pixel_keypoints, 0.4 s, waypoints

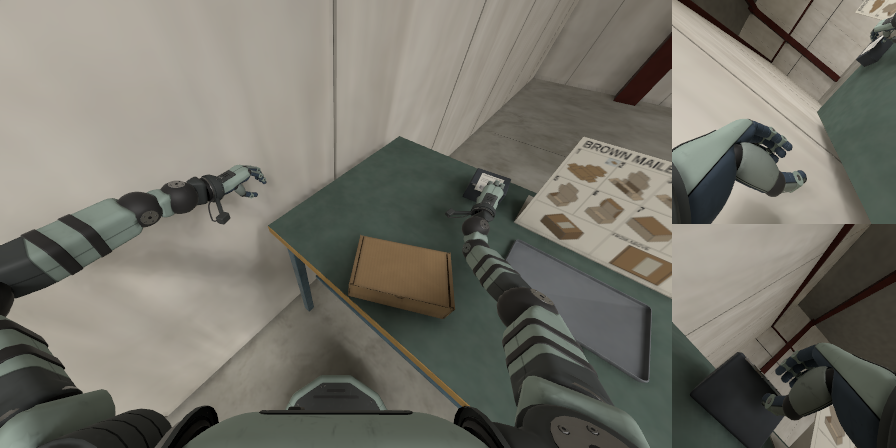R 524 -111 780, 51 -19 84, 31 -87 -39, 28, tips 13 19 104, 18 59 105, 3 59 105, -11 60 102. L -222 -105 639, 33 18 93, -48 88 0, 30, tips 13 -18 104, 17 -61 106, 3 -61 105, -10 -61 102. Base. Head 0 50. Camera 1469, 0 -64 -77

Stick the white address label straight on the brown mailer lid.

R650454503646458500651443505t500502500i500500500m500498500r500498500 L389419500419453500425435500t500500500i500500500m500501500r500500500 B500500500 E499500
